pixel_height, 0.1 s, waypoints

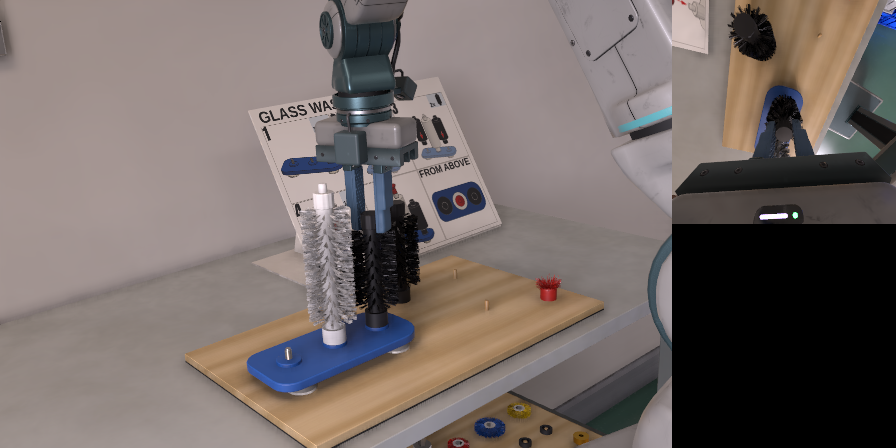R 23 264 864, 0 100 0, 85 0 -53, 23. Camera 434, -2 29 96, 100 7 0

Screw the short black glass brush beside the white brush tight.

R370219170500510500490
